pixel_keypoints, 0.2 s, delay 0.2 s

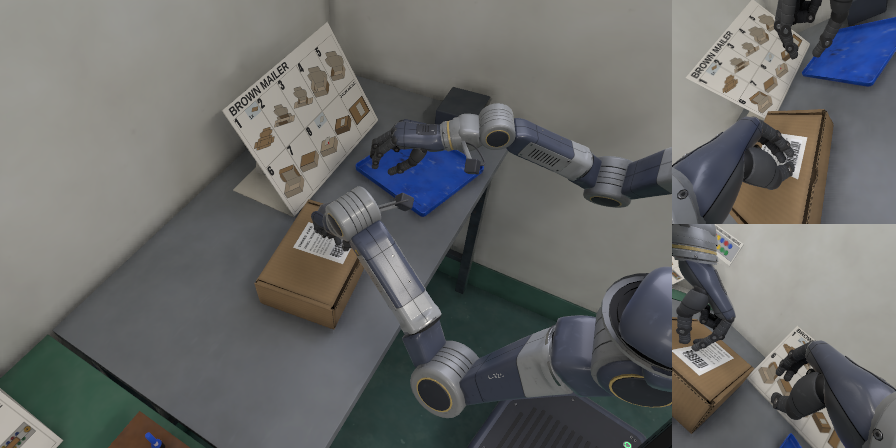R 104 -123 1090, -52 49 70, -84 -44 -32, 24, tips 15 27 124, 24 66 126, 6 66 125, -10 41 66, -21 39 60. L 16 36 1037, 5 66 75, 31 70 -64, 4, tips 15 -37 124, 24 -57 126, 6 -56 126, -10 -40 66, -22 -39 59. Base. Camera 922, -6 -66 -75

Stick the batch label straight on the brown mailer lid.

R584359498558420500538403498t500500500m500500500r500500499l501500500 L513499394516566409509548411t500500501i500501499m501500500r499500500l500500500 B500500500
